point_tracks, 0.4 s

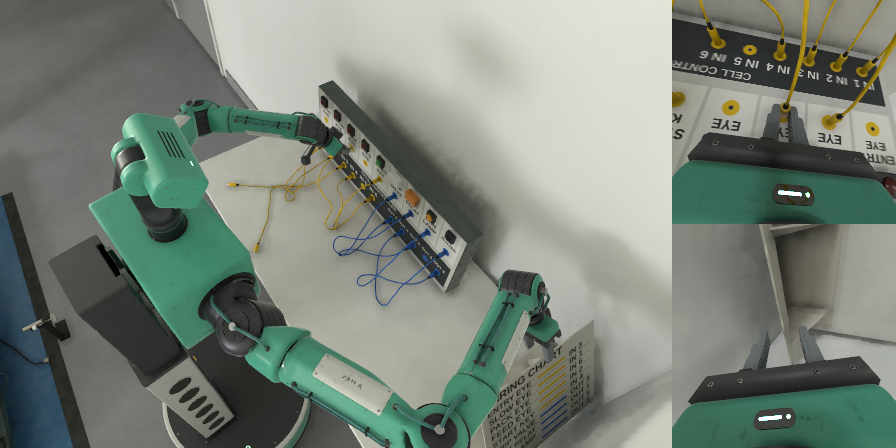R 469 289 1060, 41 75 52, -47 -31 82, 44. L 29 -253 1551, 54 15 83, -54 -70 47, 12. Base. Camera 2127, 0 -57 -82
0: (528.2, 314.7, 0.997)
1: (549.9, 355.9, 1.033)
2: (526.7, 341.0, 1.086)
10: (323.9, 137.4, 1.452)
11: (341.0, 145.3, 1.559)
12: (346.3, 151.3, 1.544)
base: (0.000, 0.000, 0.000)

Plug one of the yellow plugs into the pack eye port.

10: (325.0, 137.0, 1.453)
11: (343.0, 146.0, 1.557)
12: (346.2, 149.7, 1.548)
